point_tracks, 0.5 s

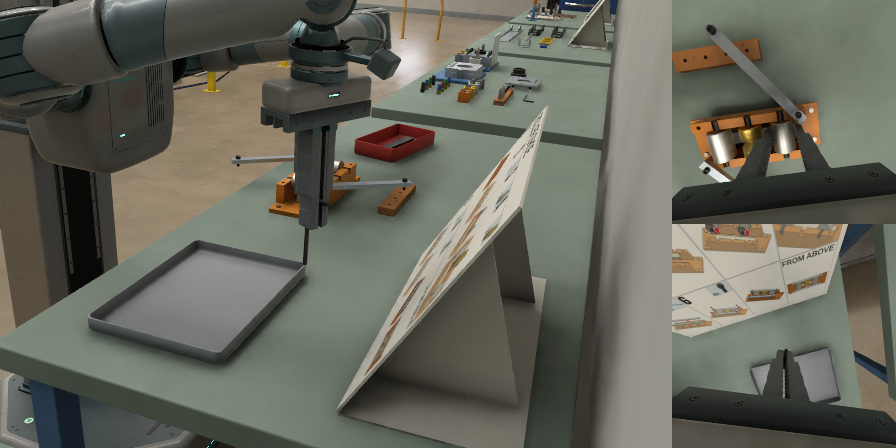R -27 -10 814, -5 92 40, -71 25 -66, 4. L -53 -74 1255, -6 92 39, -37 34 -86, 42. Base. Camera 467, 5 -92 -39
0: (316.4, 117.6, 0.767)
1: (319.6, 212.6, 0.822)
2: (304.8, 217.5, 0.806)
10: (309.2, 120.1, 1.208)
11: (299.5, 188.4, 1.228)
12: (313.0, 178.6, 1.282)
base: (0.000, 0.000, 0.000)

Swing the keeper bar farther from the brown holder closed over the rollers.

0: (316.4, 117.5, 0.767)
1: (318.2, 212.9, 0.821)
2: (306.2, 216.9, 0.808)
10: (302.8, 90.7, 1.198)
11: (296.8, 160.5, 1.217)
12: (303.5, 150.8, 1.273)
base: (0.000, 0.000, 0.001)
